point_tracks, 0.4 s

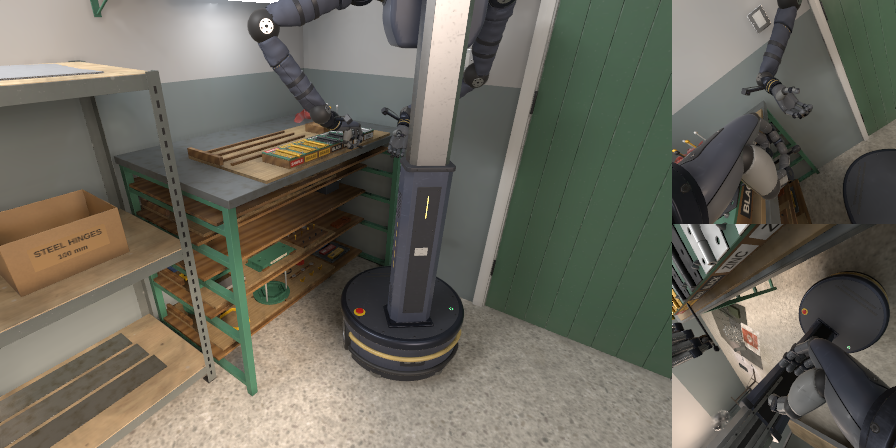R 238 -319 1520, -14 39 -91, -33 85 41, 45, tips 15 17 124, 21 77 125, 4 77 125, -12 78 122, -27 80 109. L 80 -294 1444, 29 74 60, -63 62 -47, 0, tips 18 -37 106, 19 -51 108, 7 -45 63, -10 -42 56, -22 -41 51. Base. Camera 1314, 1 -89 -46
0: (394.3, 138.1, 1.629)
1: (397.6, 135.9, 1.506)
2: (391.1, 151.1, 1.533)
3: (0.015, 0.017, 0.124)
4: (0.021, 0.077, 0.125)
5: (0.004, 0.077, 0.125)
6: (-0.012, 0.078, 0.122)
7: (-0.027, 0.080, 0.109)
10: (347.5, 117.3, 1.372)
11: (354.4, 147.3, 1.439)
12: (357.6, 144.6, 1.449)
13: (0.018, -0.037, 0.106)
14: (0.019, -0.051, 0.108)
15: (0.007, -0.045, 0.063)
16: (-0.010, -0.042, 0.056)
17: (-0.022, -0.041, 0.051)
base: (0.000, 0.000, 0.000)

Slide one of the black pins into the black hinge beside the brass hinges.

0: (394.3, 138.1, 1.629)
1: (397.5, 135.9, 1.506)
2: (391.1, 151.1, 1.533)
3: (0.015, 0.016, 0.124)
4: (0.021, 0.078, 0.126)
5: (0.004, 0.076, 0.125)
6: (-0.012, 0.077, 0.122)
10: (346.8, 117.0, 1.372)
11: (354.0, 147.0, 1.440)
12: (357.3, 144.2, 1.449)
13: (0.018, -0.046, 0.101)
14: (0.021, -0.043, 0.103)
16: (-0.011, -0.042, 0.056)
17: (-0.021, -0.041, 0.052)
